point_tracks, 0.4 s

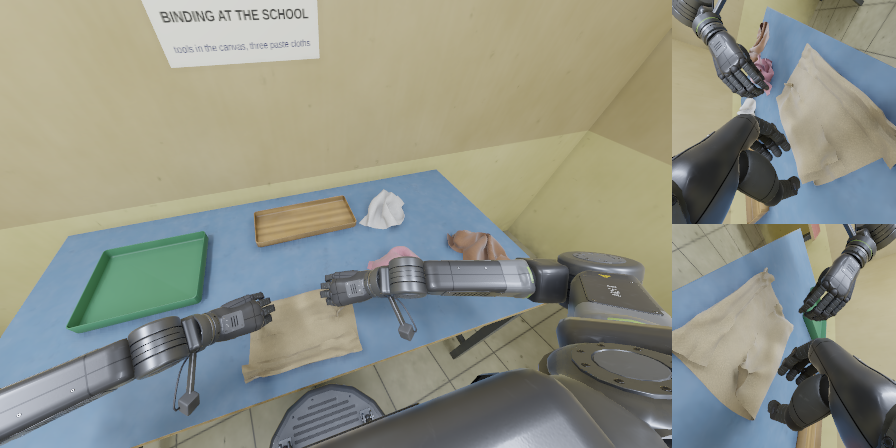R 14 187 614, -14 25 96, -97 17 -19, 36, tips 15 21 124, 21 72 125, 4 72 125, -13 72 121, -28 75 110. L -204 233 570, -14 25 96, -95 23 -20, 36, tips 15 -21 124, 21 -72 125, 4 -72 125, -13 -72 122, -27 -74 109. Base. Camera 663, 0 -69 -73
0: (349.3, 295.0, 0.499)
1: (350.3, 290.4, 0.620)
2: (330.2, 295.2, 0.609)
3: (0.015, 0.021, 0.124)
4: (0.021, 0.072, 0.125)
5: (0.004, 0.072, 0.125)
6: (-0.013, 0.072, 0.121)
7: (-0.028, 0.075, 0.110)
10: (240.3, 325.4, 0.455)
11: (241.2, 320.6, 0.564)
12: (264.2, 313.5, 0.575)
13: (0.015, -0.021, 0.124)
14: (0.021, -0.072, 0.125)
15: (0.004, -0.072, 0.125)
16: (-0.013, -0.072, 0.122)
17: (-0.027, -0.074, 0.109)
base: (0.000, 0.000, 0.000)

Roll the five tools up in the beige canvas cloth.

0: (348.8, 295.0, 0.498)
1: (350.6, 291.4, 0.618)
2: (330.1, 295.2, 0.608)
3: (0.015, 0.021, 0.125)
4: (0.020, 0.073, 0.126)
7: (-0.027, 0.075, 0.110)
10: (239.7, 325.5, 0.454)
11: (240.6, 321.8, 0.562)
12: (263.5, 313.7, 0.574)
13: (0.015, -0.022, 0.124)
14: (0.021, -0.073, 0.125)
